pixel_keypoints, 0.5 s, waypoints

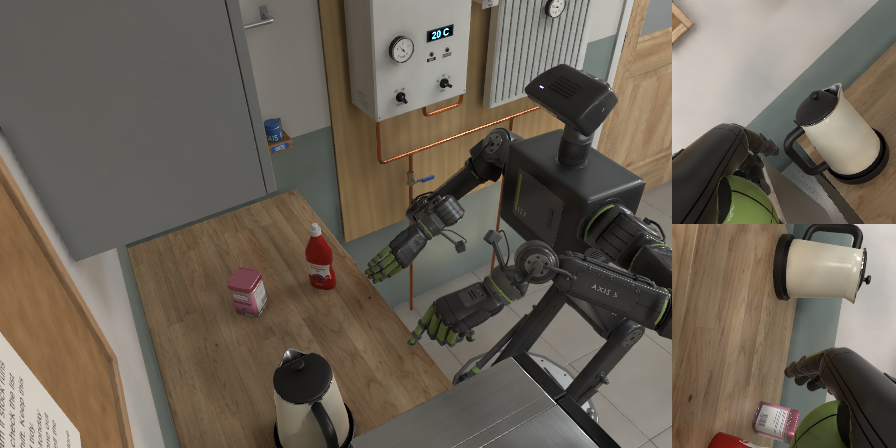R 123 106 1389, -68 34 65, -38 60 -71, 96, tips 15 -12 123, 21 106 124, 4 106 125, -13 107 122, -28 104 102. L 195 210 962, -17 81 57, 96 0 28, 72, tips 15 13 123, 15 -106 124, 6 -44 74, -10 -40 66, -22 -39 59. Base. Camera 2002, -9 -78 -62

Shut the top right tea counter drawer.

R579537501551537501537580501t500501500i500500499m500500500r500499500l500500500 L623597501624667500581671502t500500500i500500500m500500500r500500499l500500500 B500500500
